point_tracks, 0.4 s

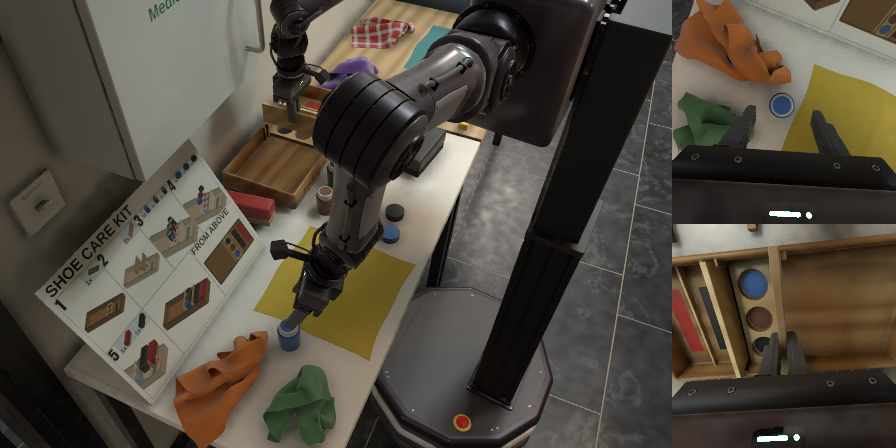R -104 -270 1474, 0 67 74, -42 68 -61, 7. L -74 148 1067, -42 56 72, 15 -74 66, 65. Base. Camera 1781, 0 -67 -74
0: (290.8, 74.2, 1.385)
1: (295.9, 112.2, 1.482)
2: (291.0, 118.3, 1.466)
10: (320.9, 271.8, 0.981)
11: (299.1, 285.7, 1.095)
12: (289.7, 324.5, 1.039)
base: (0.000, 0.000, 0.000)

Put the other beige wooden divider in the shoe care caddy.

0: (291.3, 76.9, 1.390)
1: (295.8, 115.4, 1.485)
2: (292.1, 120.0, 1.473)
10: (321.0, 271.9, 0.981)
11: (299.0, 285.8, 1.095)
12: (289.7, 324.6, 1.039)
